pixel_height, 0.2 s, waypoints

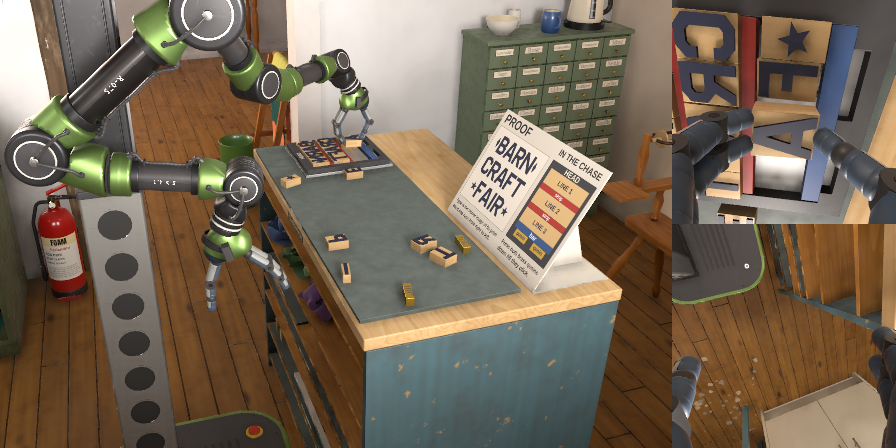R -177 780 1204, 27 96 5, 95 -27 17, 126, tips 0 -75 146, 12 74 147, -12 74 147. L 43 805 2106, -6 100 -2, 95 6 31, 45, tips 0 31 145, 12 -31 147, -12 -31 146. Base. Camera 876, 0 47 89, 100 1 0

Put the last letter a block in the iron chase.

R246291096i500500500m500500500 L351139058500500500485t500489498i500509498m500509498 B500500500
